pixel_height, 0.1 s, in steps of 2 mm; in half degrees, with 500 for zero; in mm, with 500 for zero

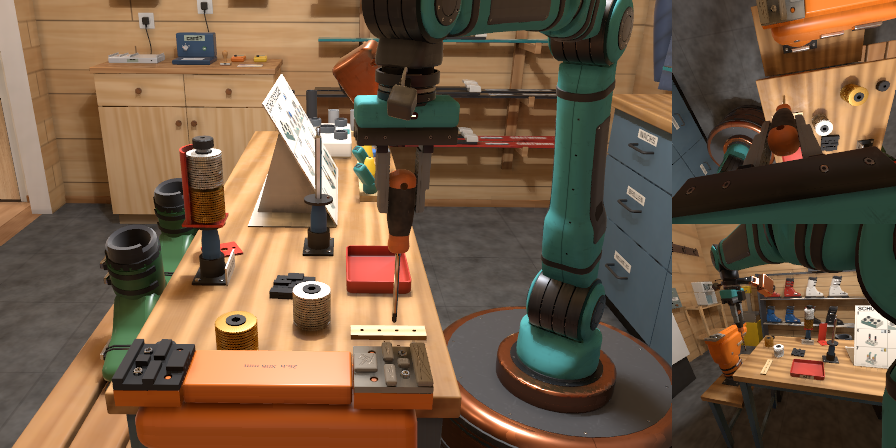R 78 240 671, 0 100 1, -100 0 -7, 31. Camera 1292, 0 37 93, 100 -1 0

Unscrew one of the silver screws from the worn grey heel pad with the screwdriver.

R405176550499495500490
